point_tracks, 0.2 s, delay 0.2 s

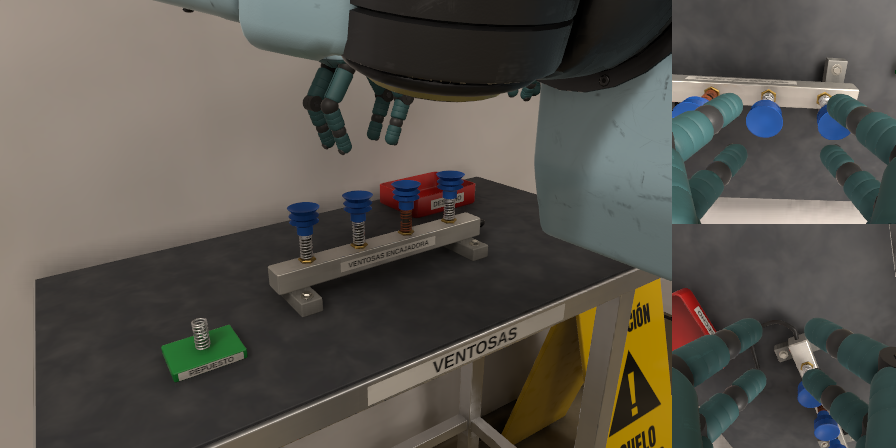R 291 -202 755, 5 93 37, 15 36 -92, 24, tips 19 -20 131, 19 20 130, -19 20 130, -19 -20 130. L 28 -105 598, 4 93 36, -85 22 -48, 50, tips 19 33 131, 19 -33 131, -19 -33 131, -19 33 131. Base. Camera 333, -5 -93 -36
0: (538.5, -0.1, 0.711)
1: (523.1, 86.1, 0.775)
2: (538.1, 89.4, 0.735)
3: (0.019, -0.020, 0.131)
4: (0.019, 0.020, 0.130)
5: (-0.019, 0.020, 0.130)
6: (-0.019, -0.020, 0.130)
10: (356.3, 24.7, 0.555)
11: (333.9, 138.0, 0.581)
12: (382.6, 129.9, 0.615)
13: (0.019, 0.033, 0.131)
14: (0.019, -0.033, 0.131)
15: (-0.019, -0.033, 0.131)
16: (-0.019, 0.033, 0.131)
base: (0.000, 0.000, 0.000)

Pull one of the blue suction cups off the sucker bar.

0: (537.7, 0.0, 0.712)
1: (521.8, 86.1, 0.778)
2: (538.9, 89.6, 0.732)
3: (0.019, -0.023, 0.131)
4: (0.019, 0.023, 0.131)
5: (-0.019, 0.023, 0.131)
6: (-0.019, -0.023, 0.131)
10: (397.4, 30.3, 0.594)
11: (371.7, 130.7, 0.653)
12: (424.3, 133.6, 0.622)
